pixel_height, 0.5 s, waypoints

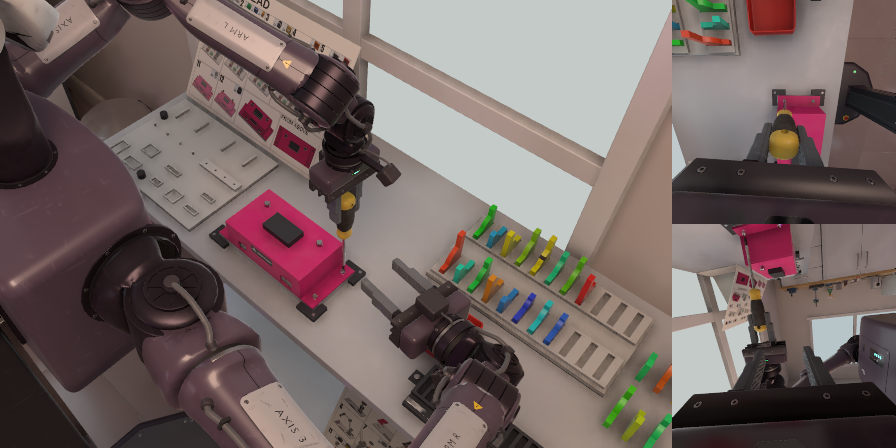R 69 801 554, -62 6 78, -78 -4 -62, 50. L 13 839 718, 0 100 0, -74 0 -67, 31. Base. Camera 1038, 0 77 63, 100 0 0

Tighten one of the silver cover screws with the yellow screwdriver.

R383277237 L342209198500370500469 B500500500
